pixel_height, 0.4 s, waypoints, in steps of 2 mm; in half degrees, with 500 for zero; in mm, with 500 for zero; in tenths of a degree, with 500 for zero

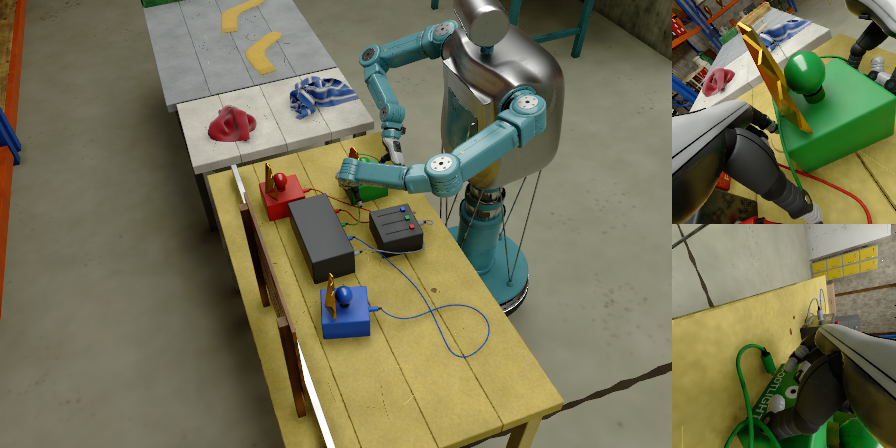R 94 1333 1523, -47 84 -25, 47 0 -88, 23, tips 15 18 106, 17 68 108, 6 44 74. L -23 1302 1422, 16 98 8, 47 0 -88, 72, tips 15 12 123, 16 -105 124, 7 -44 74. Base. Camera 2159, -4 71 70, 100 6 0

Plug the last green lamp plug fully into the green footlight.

R391176416507519483491t502509500i500500500m500500500 L350192429500500500499t500499500i499501501m500500500 B500500500
